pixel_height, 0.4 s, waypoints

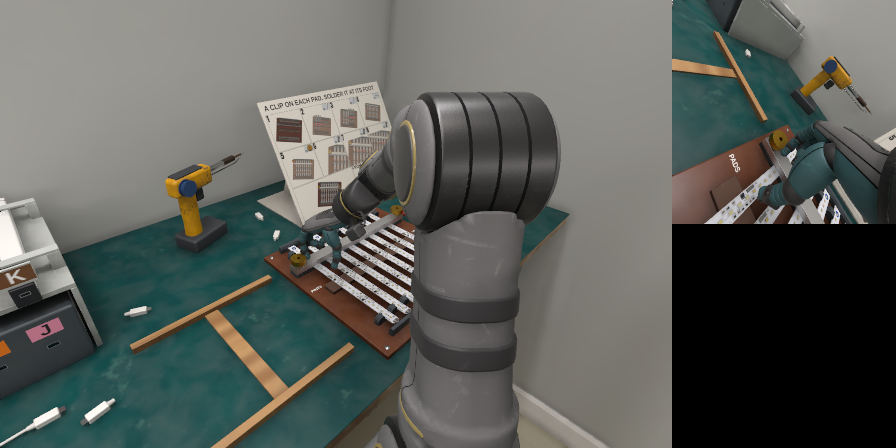R -23 411 548, 0 100 0, -89 0 45, 31, tips 13 8 105, 12 66 105, 5 36 62. Base. Camera 450, 1 52 85, 100 -2 0

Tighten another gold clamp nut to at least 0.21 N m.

R315265039500499500499t500500500i503500501m500500500 B500500500
